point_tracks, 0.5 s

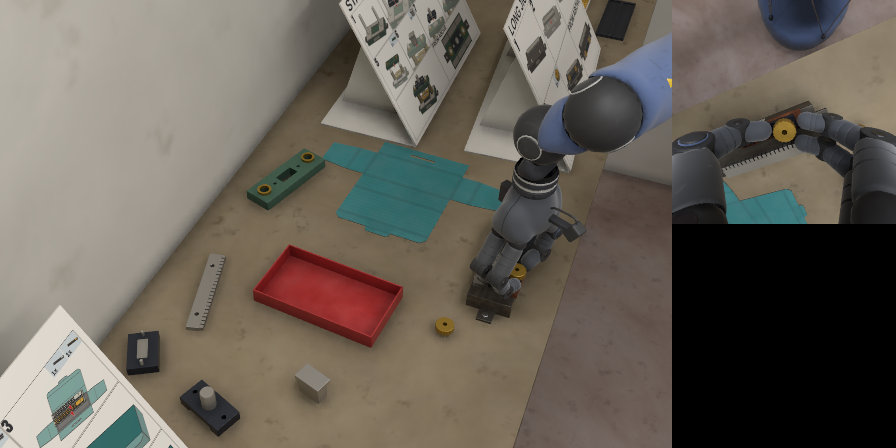R 269 76 1273, 1 72 69, -76 46 -46, 29, tips 0 -26 159, 15 25 160, -15 25 160. Base. Camera 987, -1 -72 -69
0: (526.8, 215.3, 1.190)
1: (526.0, 265.8, 1.284)
2: (504.4, 281.7, 1.262)
3: (0.000, -0.026, 0.159)
4: (0.015, 0.025, 0.160)
5: (-0.015, 0.025, 0.160)
base: (0.000, 0.000, 0.000)

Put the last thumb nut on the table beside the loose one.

0: (526.3, 215.4, 1.190)
1: (523.5, 267.5, 1.282)
2: (506.3, 280.2, 1.264)
3: (0.000, -0.021, 0.159)
4: (0.015, 0.020, 0.160)
5: (-0.015, 0.020, 0.160)
